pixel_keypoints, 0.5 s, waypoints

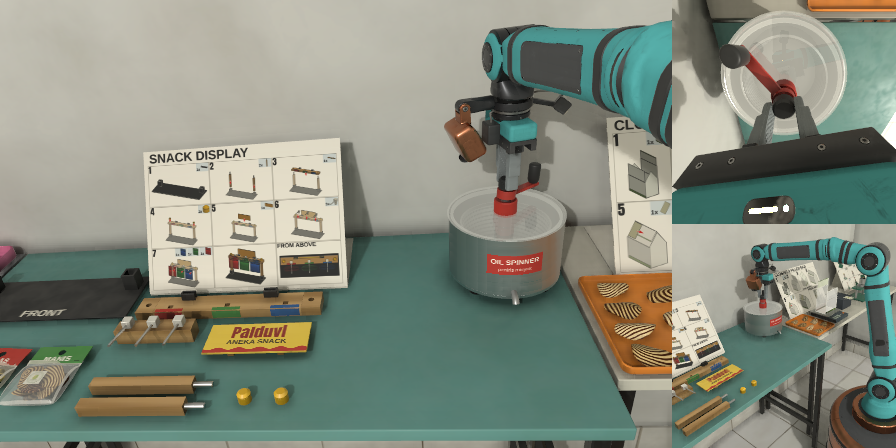R 311 -82 980, 11 87 48, 14 47 -87, 29. Camera 641, -11 -87 -48

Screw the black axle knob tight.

R672337500676427487660437515
